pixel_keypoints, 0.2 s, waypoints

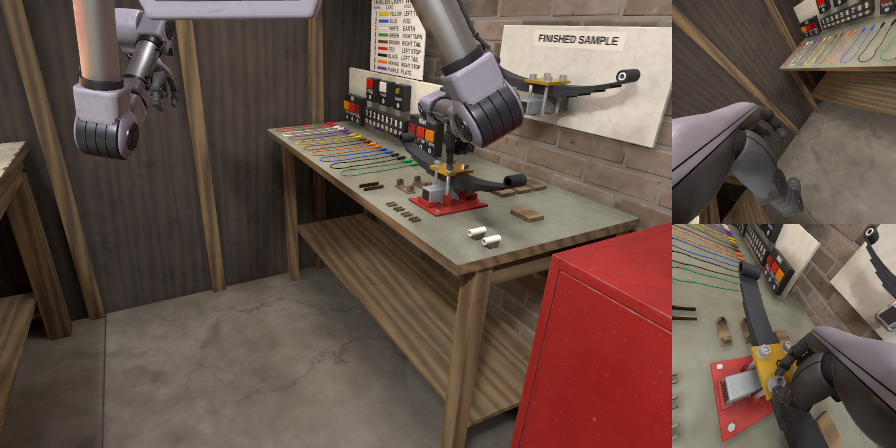R 313 -164 1228, -3 91 42, 41 -37 83, 4, tips 15 33 124, 22 59 125, 5 45 63, -12 43 56, -28 41 51. L -448 -307 1187, 1 91 42, 0 42 -91, 38, tips 15 -10 115, 24 -82 117, 5 -43 74, -11 -40 66, -27 -38 59. Base. Camera 1353, -1 -91 -41

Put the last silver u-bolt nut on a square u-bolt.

R617344497609410507615409492t503508498i499491497m500499501r500500500l500500500 L322253500326328503333323497t499500500i500500500m500500500r500500500l500500500 B500500500
